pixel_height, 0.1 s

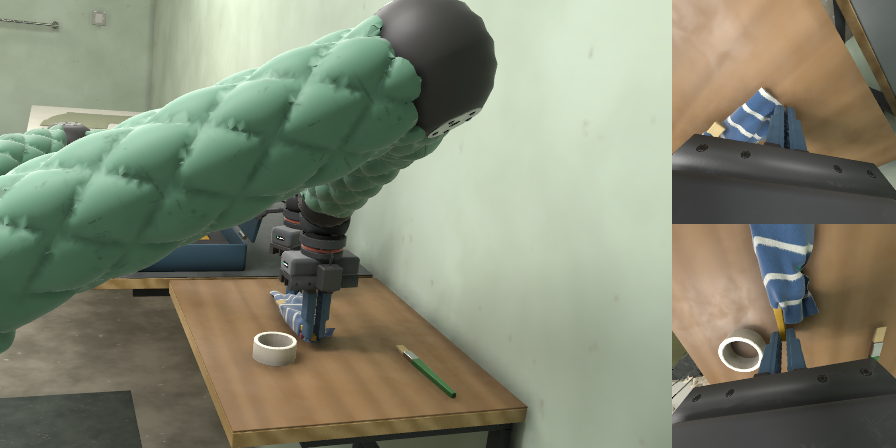R 13 442 1095, 0 100 0, 91 0 42, 9. L -27 461 1324, -1 100 0, 58 1 81, 3. Camera 476, 3 24 97, 99 -11 0

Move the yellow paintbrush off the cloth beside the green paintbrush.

R314329034500500500500 L293289014500500500503
